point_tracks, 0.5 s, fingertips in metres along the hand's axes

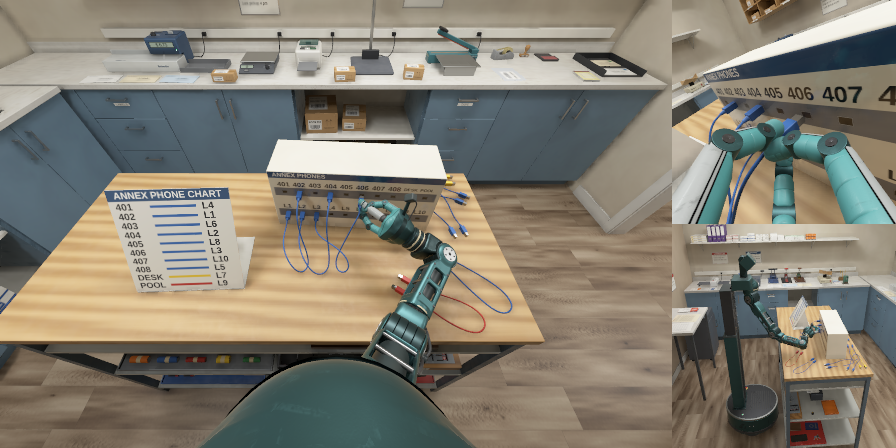R 82 -55 738, -63 -55 55, 53 21 82, 9, tips 0 -9 153, -10 -6 134, -16 9 154. Base. Head 0 50. Camera 695, 0 -64 -77
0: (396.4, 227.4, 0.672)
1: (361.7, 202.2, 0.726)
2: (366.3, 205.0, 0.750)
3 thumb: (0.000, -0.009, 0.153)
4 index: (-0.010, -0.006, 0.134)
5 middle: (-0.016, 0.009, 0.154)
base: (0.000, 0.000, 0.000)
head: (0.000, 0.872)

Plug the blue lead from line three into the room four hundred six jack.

0: (396.0, 228.9, 0.677)
1: (362.3, 204.1, 0.734)
2: (365.4, 206.1, 0.751)
3 thumb: (0.000, -0.002, 0.150)
4 index: (-0.010, -0.005, 0.134)
5 middle: (-0.004, 0.002, 0.148)
base: (0.000, 0.000, -0.001)
